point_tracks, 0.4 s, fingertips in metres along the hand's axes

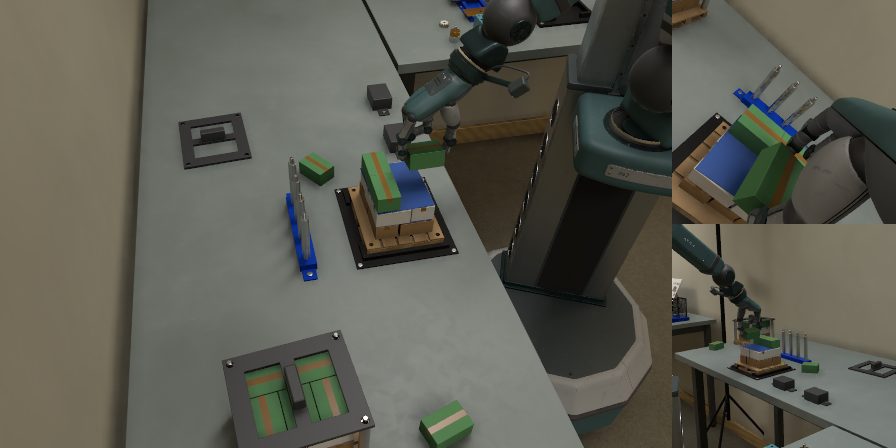R 146 -120 963, 2 72 69, -98 15 -12, 35, tips 15 13 124, 15 82 125, 7 44 63. Base. Camera 769, -1 -69 -72
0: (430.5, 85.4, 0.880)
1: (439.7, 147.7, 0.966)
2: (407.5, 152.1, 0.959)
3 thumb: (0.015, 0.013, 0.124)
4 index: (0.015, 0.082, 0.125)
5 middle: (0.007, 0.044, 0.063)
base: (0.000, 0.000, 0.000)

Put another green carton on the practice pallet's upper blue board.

0: (429.5, 87.9, 0.883)
1: (434.5, 150.1, 0.969)
2: (410.9, 153.3, 0.964)
3 thumb: (0.015, 0.025, 0.123)
4 index: (0.015, 0.070, 0.124)
